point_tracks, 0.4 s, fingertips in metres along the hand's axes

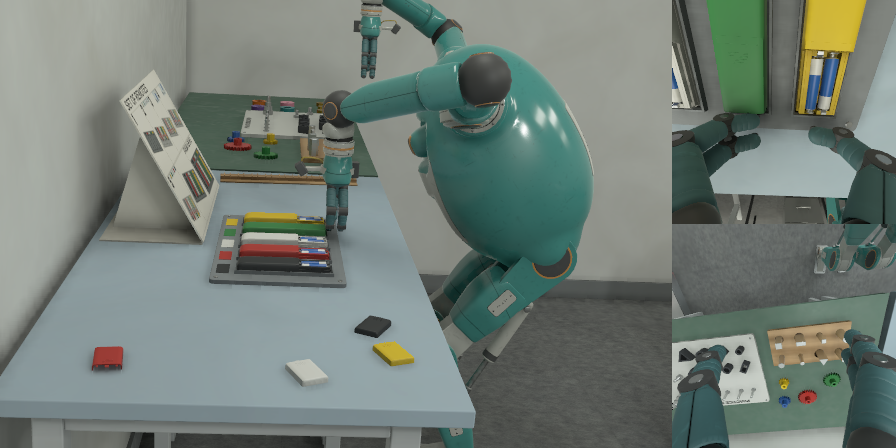R 88 -431 2495, -6 95 29, -2 29 -96, 126, tips 0 -75 146, 12 74 147, -12 74 147. L -4 4 1773, -6 96 29, -6 -29 95, 47, tips 0 33 129, 12 -31 131, -12 -31 131. Base. Camera 537, 6 -96 -29
0: (369.5, 24.8, 2.460)
1: (366.1, 65.4, 2.565)
2: (367.0, 72.0, 2.425)
3 thumb: (0.000, -0.075, 0.146)
4 index: (0.012, 0.074, 0.147)
5 middle: (-0.012, 0.074, 0.147)
10: (336.5, 166.4, 1.738)
11: (331.9, 220.4, 1.805)
12: (333.8, 230.3, 1.741)
13 thumb: (0.000, 0.033, 0.129)
14 index: (0.012, -0.031, 0.131)
15 middle: (-0.012, -0.031, 0.131)
base: (0.000, 0.000, 0.000)

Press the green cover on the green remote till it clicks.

0: (369.6, 24.8, 2.460)
1: (366.1, 65.4, 2.565)
2: (367.1, 72.0, 2.425)
10: (337.0, 166.7, 1.734)
11: (332.4, 220.7, 1.801)
12: (334.3, 230.8, 1.737)
14 index: (0.012, -0.032, 0.131)
